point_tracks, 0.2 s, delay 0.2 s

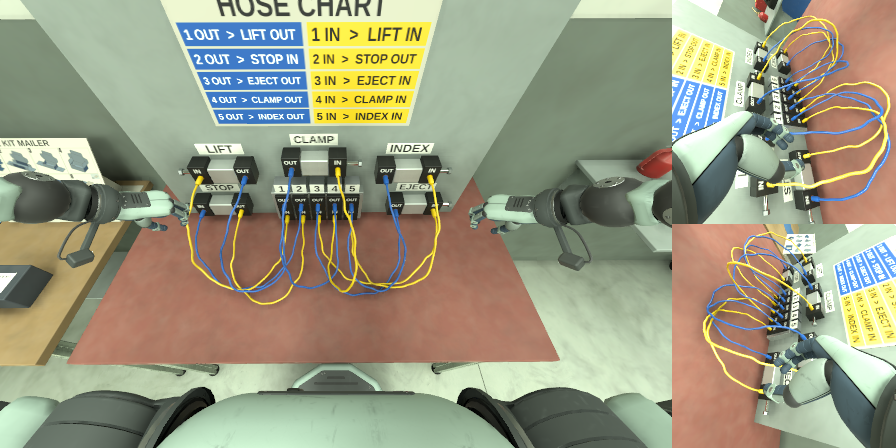R 327 6 527, 13 37 92, -87 -41 29, 25, tips 13 21 104, 20 58 106, 5 58 105, -8 33 55. L -351 -1 520, -14 37 92, -86 41 -29, 24, tips 13 -21 104, 20 -58 105, 5 -58 105, -8 -34 55. Base. Head 0 54. Camera 1547, 0 -58 -81
0: (515.5, 200.5, 0.417)
1: (495.7, 230.0, 0.521)
2: (474.4, 221.5, 0.533)
3: (0.013, 0.021, 0.104)
4: (0.020, 0.058, 0.106)
5: (0.005, 0.058, 0.105)
6: (-0.008, 0.033, 0.055)
10: (137.0, 196.4, 0.409)
11: (160.2, 226.9, 0.513)
12: (182.2, 218.4, 0.526)
13: (0.013, -0.021, 0.104)
14: (0.020, -0.058, 0.105)
15: (0.005, -0.058, 0.105)
16: (-0.008, -0.034, 0.055)
base: (0.000, 0.000, 0.000)
head: (0.002, 0.947)

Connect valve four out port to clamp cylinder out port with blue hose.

0: (518.9, 199.5, 0.417)
1: (499.4, 229.5, 0.520)
2: (477.8, 221.1, 0.534)
6: (-0.008, 0.034, 0.055)
10: (135.0, 196.9, 0.409)
11: (158.4, 227.5, 0.513)
12: (180.3, 218.8, 0.526)
13: (0.012, -0.020, 0.104)
